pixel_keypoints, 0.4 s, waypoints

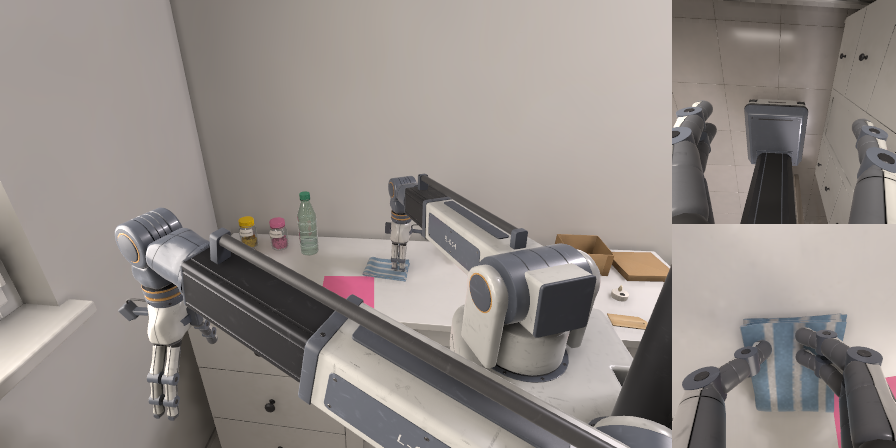R 194 119 1188, 5 89 46, -28 45 -85, 22, tips 0 -20 145, 12 19 147, -12 19 147. L -235 235 634, 5 89 45, 18 -45 87, 126, tips 0 75 145, 12 -74 147, -12 -74 147. Camera 1478, -5 -89 -46

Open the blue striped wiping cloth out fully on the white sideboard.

R564509503563553506562566500t500500501i500500500m500500500 L337627500
